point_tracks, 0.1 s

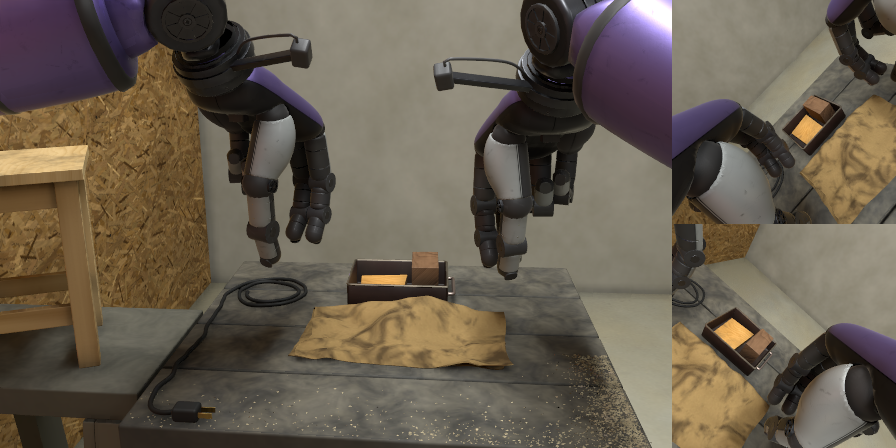R 221 40 957, 2 96 27, 0 -27 96, 16, tips 27 61 217, 41 103 219, 11 104 219, -17 71 115, -37 69 104. L -63 15 958, 3 96 29, -40 27 -87, 70, tips 26 -33 217, 41 -130 219, 11 -130 219, -17 -71 115, -37 -68 104. Camera 438, -3 -96 -28
0: (507.6, 163.0, 0.925)
1: (507.1, 257.8, 0.940)
2: (500.8, 249.3, 0.975)
3: (0.027, 0.061, 0.217)
4: (0.041, 0.103, 0.219)
5: (0.011, 0.104, 0.219)
6: (-0.017, 0.071, 0.115)
7: (-0.037, 0.069, 0.104)
10: (282.5, 143.5, 0.924)
11: (270.4, 244.6, 0.919)
12: (302.2, 224.8, 0.998)
13: (0.026, -0.033, 0.217)
14: (0.041, -0.130, 0.219)
15: (0.011, -0.130, 0.219)
16: (-0.017, -0.071, 0.115)
17: (-0.037, -0.068, 0.104)

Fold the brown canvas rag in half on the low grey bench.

0: (487.0, 190.4, 0.949)
1: (486.5, 281.4, 0.969)
2: (482.0, 273.4, 0.998)
3: (0.027, 0.064, 0.216)
5: (0.011, 0.103, 0.219)
6: (-0.017, 0.071, 0.114)
7: (-0.037, 0.069, 0.103)
10: (282.4, 143.4, 0.924)
11: (270.3, 244.5, 0.919)
12: (302.1, 224.7, 0.998)
14: (0.042, -0.130, 0.219)
